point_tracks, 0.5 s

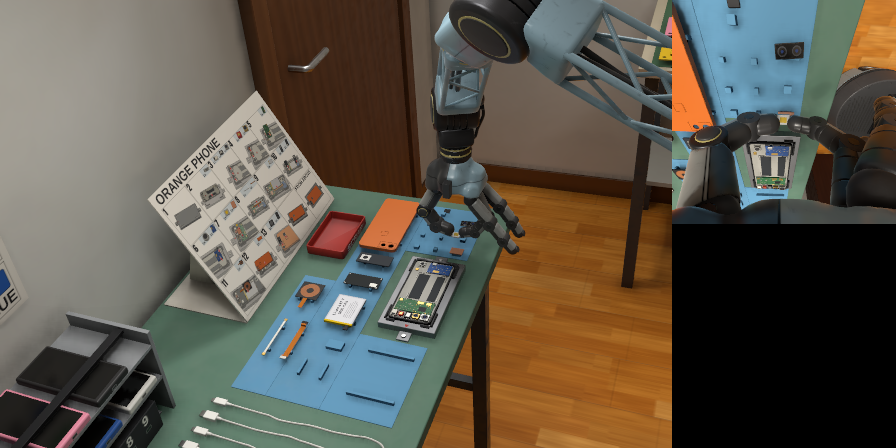R 242 20 1619, 9 84 54, 91 14 -38, 9, tips 0 -18 158, 30 117 163, 0 14 160, -30 119 162. Camera 1034, -12 -80 -59
0: (455.0, 181.0, 1.554)
1: (448.9, 231.8, 1.624)
2: (462.7, 233.9, 1.613)
3: (0.000, -0.018, 0.158)
4: (0.030, 0.117, 0.163)
5: (0.000, 0.014, 0.160)
6: (-0.030, 0.119, 0.162)

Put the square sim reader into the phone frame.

0: (422.3, 212.6, 1.467)
1: (418.4, 265.1, 1.536)
2: (430.7, 267.2, 1.526)
3: (0.000, -0.017, 0.157)
4: (0.030, 0.116, 0.164)
5: (0.000, 0.012, 0.159)
6: (-0.030, 0.120, 0.161)
